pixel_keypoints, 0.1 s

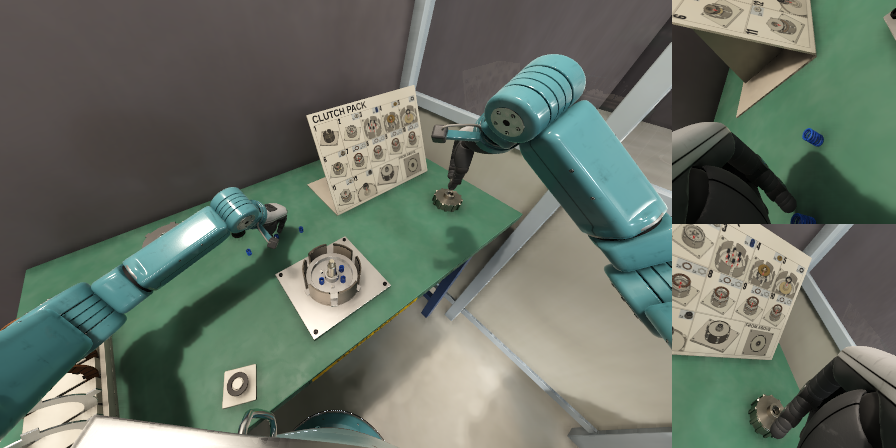R 238 -94 490, 2 64 76, 27 -74 62, 9, tips 15 30 125, 15 63 126, 6 44 74. L -171 28 681, -16 61 77, -41 67 -62, 10, tips 15 -29 125, 15 -65 125, 7 -44 74. Base. Camera 545, 0 -68 -74

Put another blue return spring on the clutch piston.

R640345500615436504615424496t500500500i500500500m500500500 L438474507436522503443508510t500500500i500500500m500500500 B500500500
